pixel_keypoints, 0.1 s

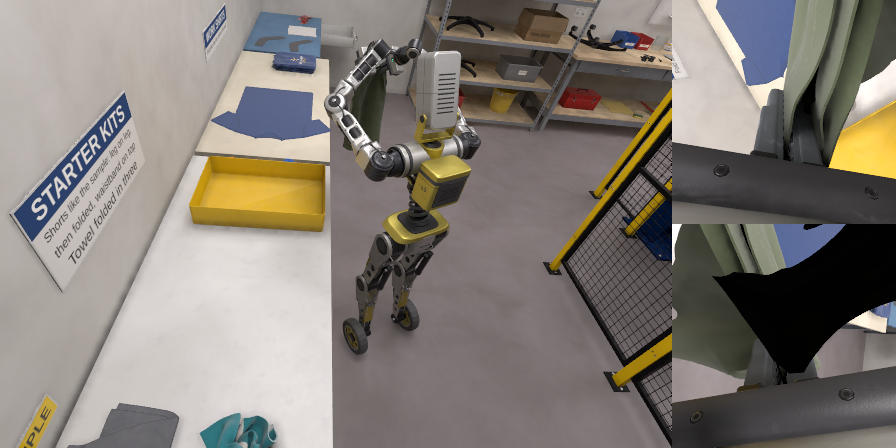R 194 -703 1701, -63 11 77, -24 -97 -5, 6. L 85 -676 1651, -44 5 90, 23 97 6, 4. Base. Camera 2010, 11 -72 -68

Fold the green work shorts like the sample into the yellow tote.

R561252499542271499541268499 L532254500519278500517266499 B556500500
